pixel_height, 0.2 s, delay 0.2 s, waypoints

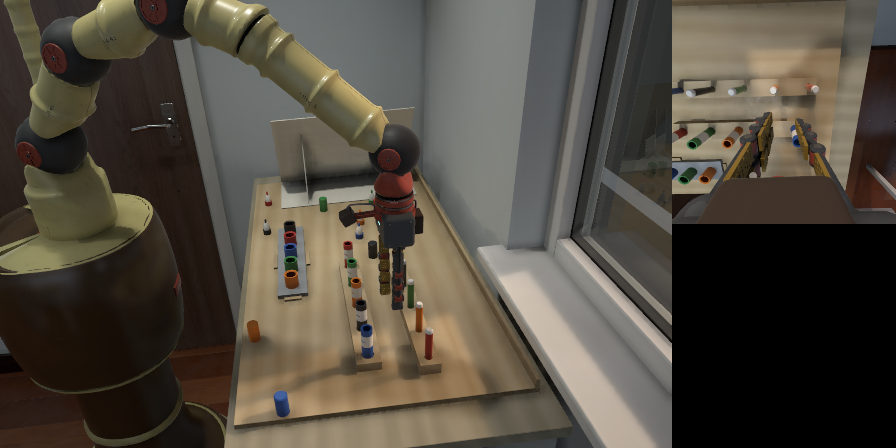R 68 580 753, -1 100 0, 11 0 -99, 36. Base. Camera 732, -3 49 87, 100 7 0

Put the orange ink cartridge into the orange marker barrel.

R415287141500501499500 B500499500
